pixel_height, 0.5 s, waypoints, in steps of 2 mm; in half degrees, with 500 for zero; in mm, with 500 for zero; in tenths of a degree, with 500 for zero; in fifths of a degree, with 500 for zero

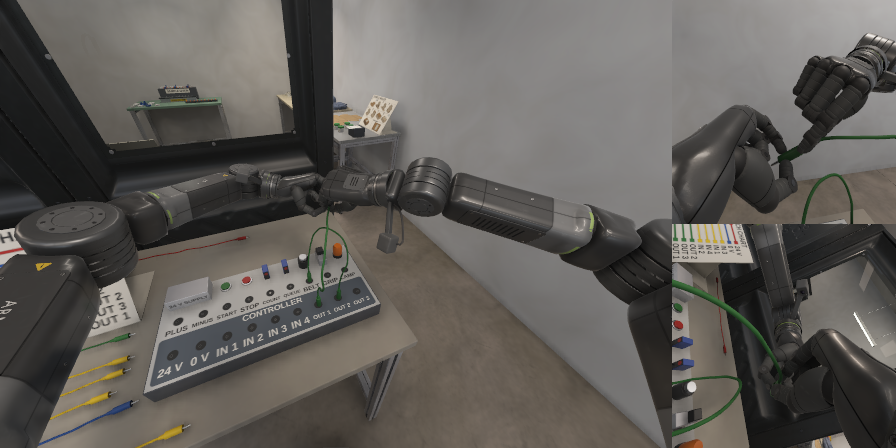R -15 279 428, -28 76 58, -89 -44 14, 0, tips 15 38 125, 17 55 126, 6 45 63, -10 41 57, -21 40 52. L -14 304 455, 69 59 -41, -72 53 -44, 3, tips 17 -33 107, 18 -57 109, 6 -45 63, -10 -43 56, -22 -41 51. Base. Head 0 34. Camera 1382, 0 61 79, 100 0 0

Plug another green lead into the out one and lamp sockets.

R332212540479511503500t501512496i502488496m500500500r500500500l501500500 L296189556509472473509t500505500i499491500m500502509r500502508l500501504 B500500500 E500500
